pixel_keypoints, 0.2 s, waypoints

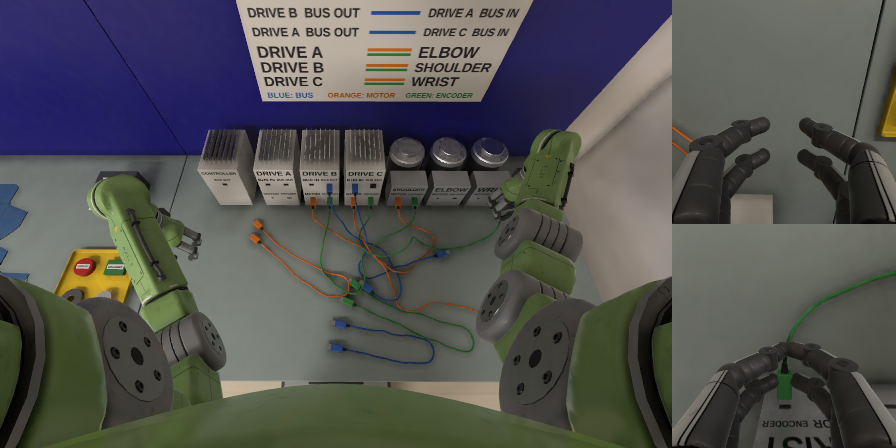R 492 -35 869, 1 53 85, -100 1 0, 0, tips 18 -1 147, 18 8 147, -18 13 146, -18 -13 146. L -395 68 759, 0 45 89, -100 -1 0, 28, tips 19 22 147, 18 -22 147, -18 -22 147, -18 23 147. Base. Head 0 62. Camera 1646, 0 -47 -88

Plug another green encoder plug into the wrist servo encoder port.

R683438509666476508659476508t500532476i500456465m500457470r500542470 L323507500337537500359537500t500500500i500501500m500499500r500500500 B500501500
